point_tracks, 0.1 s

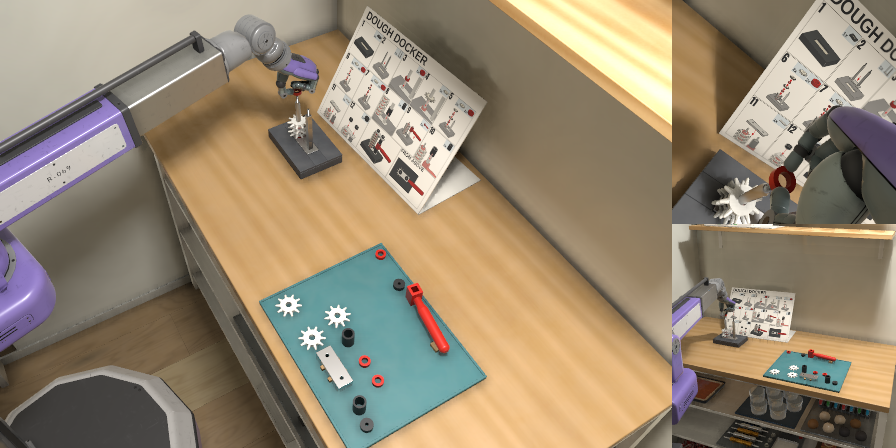R -90 -301 1544, -7 65 76, 86 -34 37, 2, tips 18 31 104, 18 63 105, 7 33 76, -8 29 69, -17 31 61. Base. Camera 1172, 0 -63 -78
0: (297.9, 49.8, 1.452)
1: (292.3, 94.6, 1.540)
2: (300.6, 92.1, 1.548)
3: (0.018, 0.031, 0.104)
4: (0.018, 0.063, 0.105)
5: (0.007, 0.033, 0.076)
6: (-0.008, 0.029, 0.069)
7: (-0.017, 0.031, 0.061)
base: (0.000, 0.000, 0.000)

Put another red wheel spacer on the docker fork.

0: (297.6, 51.1, 1.456)
1: (292.5, 95.6, 1.544)
2: (300.1, 93.2, 1.551)
3: (0.017, 0.033, 0.103)
4: (0.019, 0.061, 0.104)
5: (0.007, 0.033, 0.075)
6: (-0.008, 0.029, 0.068)
7: (-0.017, 0.032, 0.061)
